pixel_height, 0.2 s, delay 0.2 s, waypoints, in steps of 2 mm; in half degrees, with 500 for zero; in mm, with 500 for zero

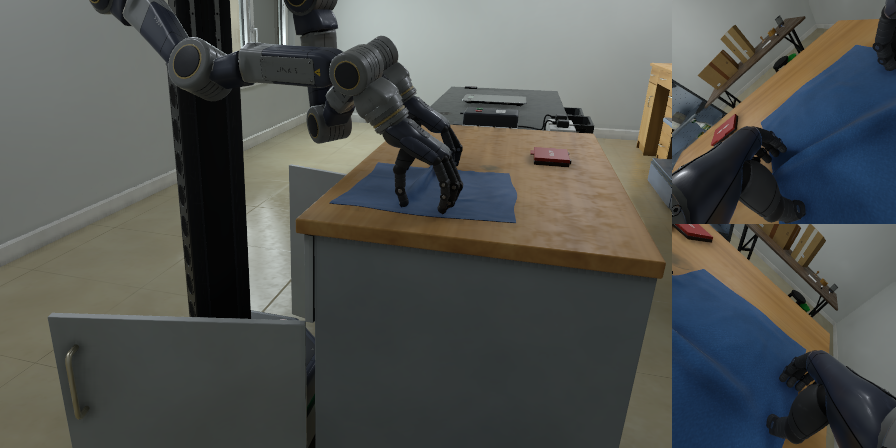R 147 286 887, 0 100 0, 97 0 -25, 48, tips 15 15 124, 21 78 125, 4 78 125, -12 79 122, -27 81 109. L 187 286 1118, 1 100 0, -97 1 25, 72, tips 15 -3 125, 21 -89 125, 4 -91 125, -13 -87 121, -28 -89 109. Camera 1151, 0 35 94, 100 -1 0

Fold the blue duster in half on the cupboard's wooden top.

R423200432500500499499t500500500m500500500r500500500l500500500 L429158439500500500504t500502500i500498500m500499500r500494500l500495498
